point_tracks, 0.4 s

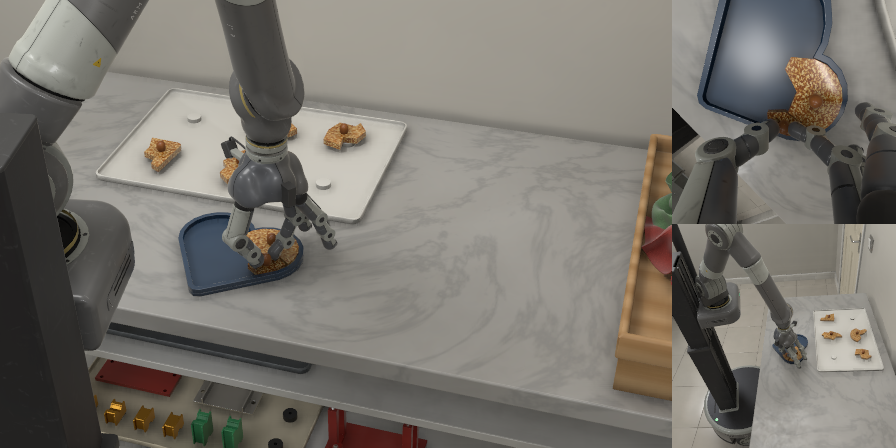R -106 40 1670, -4 81 59, 80 -33 51, 10, tips 0 -18 175, 30 94 176, 0 15 177, -30 98 175. Base. Camera 1920, -2 -81 -59
0: (265.4, 184.1, 1.600)
1: (256.7, 253.0, 1.663)
2: (273.1, 246.3, 1.678)
3: (0.000, -0.018, 0.175)
4: (0.030, 0.094, 0.176)
5: (0.000, 0.015, 0.177)
6: (-0.030, 0.098, 0.175)
base: (0.000, 0.000, 0.000)

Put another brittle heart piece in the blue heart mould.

0: (268.4, 184.5, 1.601)
1: (262.5, 252.2, 1.666)
2: (273.4, 247.7, 1.676)
3: (0.000, -0.010, 0.172)
4: (0.030, 0.095, 0.176)
5: (0.000, 0.002, 0.172)
